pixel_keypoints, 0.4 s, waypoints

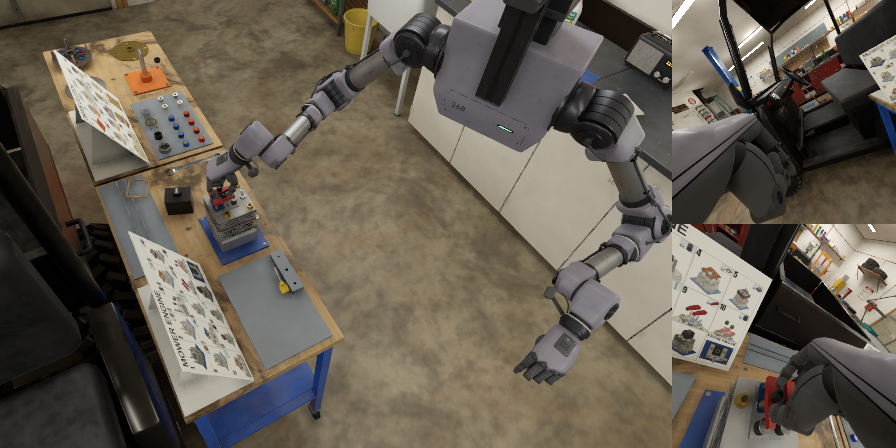R -331 -92 1357, -9 60 79, -99 6 -15, 11, tips 15 28 124, 22 65 125, 5 43 74, -11 40 66, -27 37 60. L 413 328 1036, -39 70 60, 58 -32 75, 0, tips 21 -44 80, 20 -47 125, 5 -44 74, -11 -40 66, -27 -37 60. Base. Camera 1256, 9 -61 -78

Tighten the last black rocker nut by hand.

R381408499389449501384454496t500500500i501500500m500500500r500500500l500500501 L718673500683713500681720500t500499500i500500500m500500500r500500500l500500500 B500500500
